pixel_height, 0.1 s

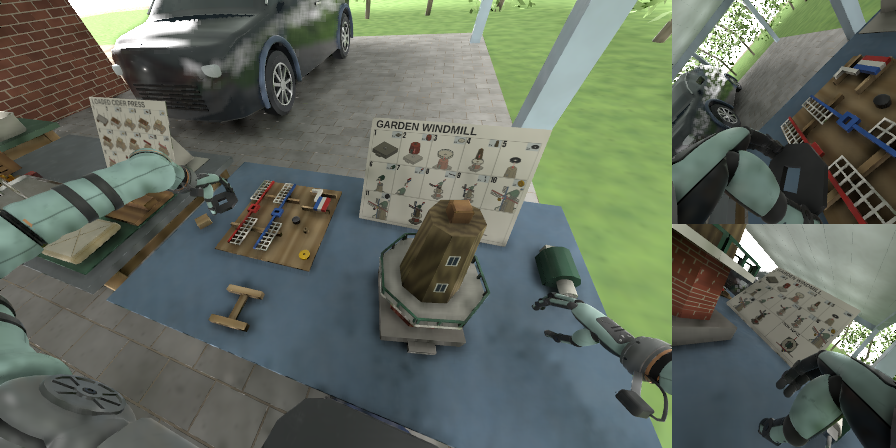R 386 503 152, -25 92 31, -4 -33 94, 36, tips 12 15 104, 18 63 105, 3 64 105. L -366 419 478, 0 100 0, -22 0 -98, 76, tips 13 4 105, 18 -84 105, 4 -85 105. Base. Head 20 36. Camera 551, -6 75 66, 100 8 0

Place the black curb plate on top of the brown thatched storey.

R544319048500500500499t500500500i500499500m500500500 L231196156499507499485t501483502i500510502m500506500 B500500500
